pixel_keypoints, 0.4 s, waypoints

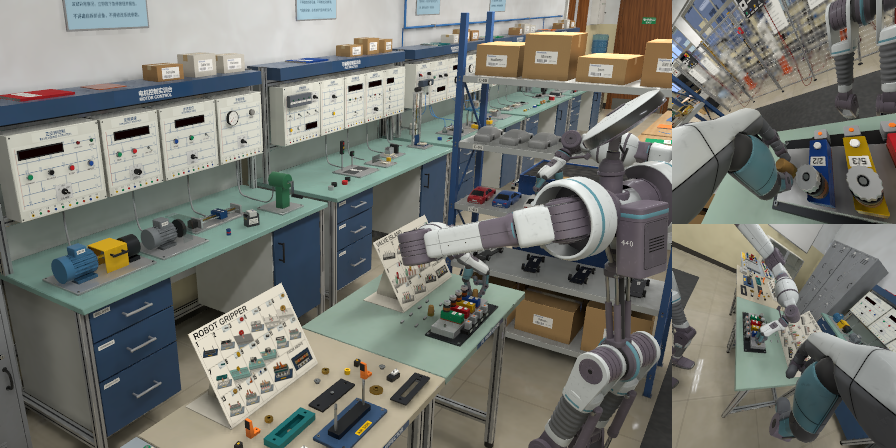R 883 -111 2634, 0 94 34, -93 12 -34, 22, tips 24 29 133, 25 88 135, 9 54 92. L 557 273 2514, 1 94 34, -100 -2 8, 6, tips 19 -39 153, 28 -76 156, 9 -55 88. Base. Camera 1169, 0 -94 -34

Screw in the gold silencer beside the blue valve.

R711418500713458501703460499t500500500i500500500m500499500 L639559500636600500639600500t497479497i504520495m500500499 B500500500
